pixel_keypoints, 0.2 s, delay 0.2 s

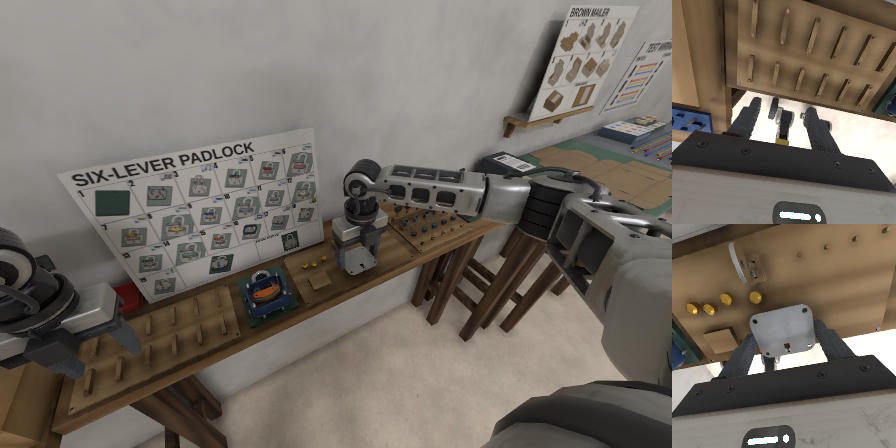R 51 78 602, 0 77 64, 88 -30 36, 80. L -345 198 379, 0 77 64, 88 -30 37, 61. Base. Camera 487, 0 -77 -64

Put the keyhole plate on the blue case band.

R487493421470566431507544431 L213630500 B500500500
